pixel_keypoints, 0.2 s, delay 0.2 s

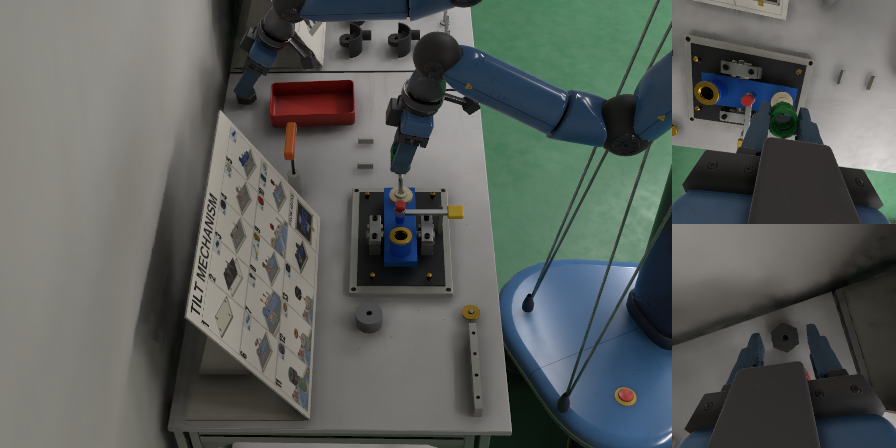R -182 -293 1949, -45 53 72, 18 -73 66, 56. L 110 -115 1655, -21 65 73, 4 -74 68, 35. Base. Camera 1286, -4 -67 -74

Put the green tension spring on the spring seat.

R433224500 L581344515562406512562433517 B500500500
